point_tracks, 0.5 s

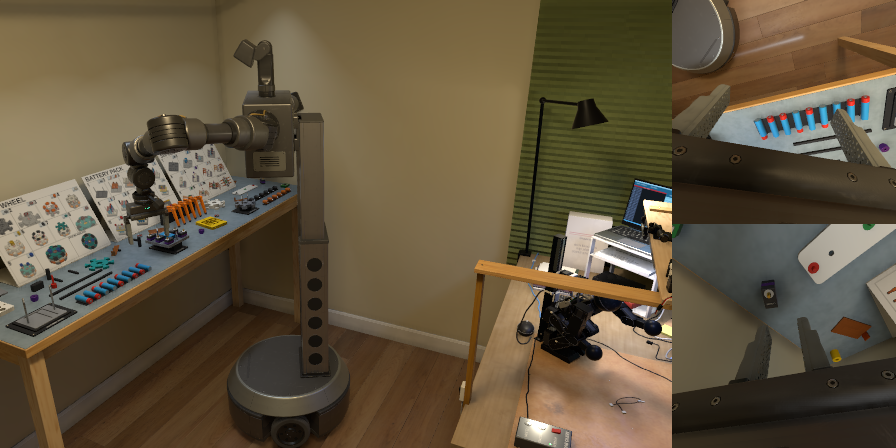R -421 -328 3011, -18 81 56, -81 20 -55, 30. L -624 41 1815, 0 93 36, -79 22 -57, 110. Base. Camera 900, 0 -93 -36
0: (261.3, 144.5, 2.944)
1: (263.0, 163.1, 3.025)
2: (255.1, 164.4, 2.997)
10: (143.6, 201.3, 1.771)
11: (128.4, 239.9, 1.778)
12: (166.9, 230.9, 1.852)
base: (0.000, 0.000, 0.000)

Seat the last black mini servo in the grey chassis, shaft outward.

0: (262.8, 152.1, 2.974)
1: (265.4, 170.3, 3.055)
2: (257.1, 171.5, 3.032)
10: (143.4, 201.2, 1.771)
11: (128.3, 239.8, 1.778)
12: (166.8, 230.8, 1.852)
